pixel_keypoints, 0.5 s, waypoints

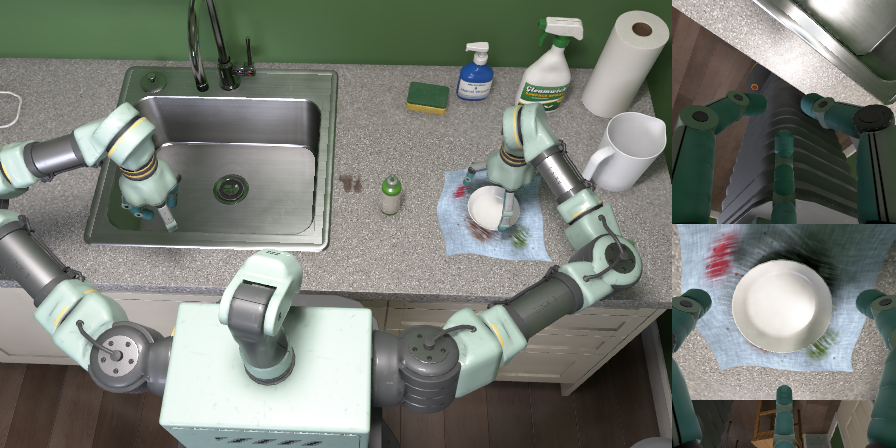R 342 -58 1376, 2 48 87, 85 46 -27, 128, tips 0 -72 147, 62 36 147, -62 36 147. L -314 -20 1194, 2 48 88, 46 -78 42, 34, tips 0 25 147, 22 -12 147, -22 -12 147. Camera 2169, -2 -48 -88

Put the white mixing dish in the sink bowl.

R665432542623453540687502539t500500500i500500500m500500500 L310428500337463501318501499t500500499i500500500m500500500
